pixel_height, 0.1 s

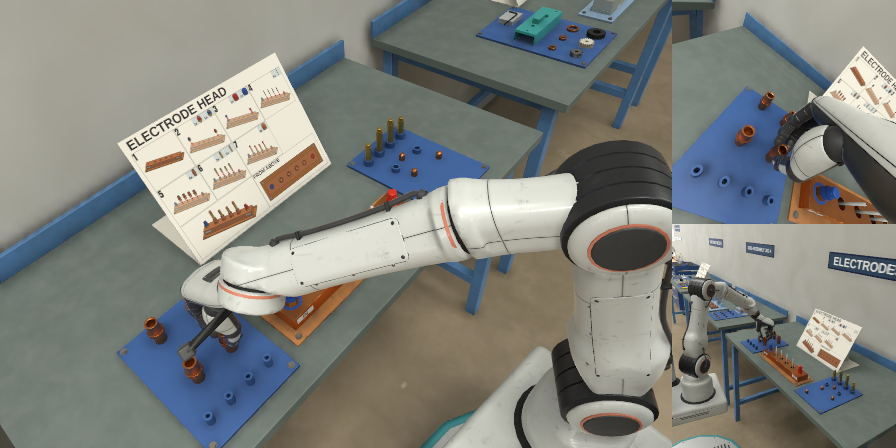R -252 763 456, 0 100 0, -71 0 70, 15, tips 22 49 176, 34 85 178, 9 85 178, -14 57 90, -30 56 81. Base. Camera 826, -5 73 68, 100 7 0

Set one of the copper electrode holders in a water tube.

R225315100500500500485t501514496i499494498m500493497r500500497l501501497 B500500500
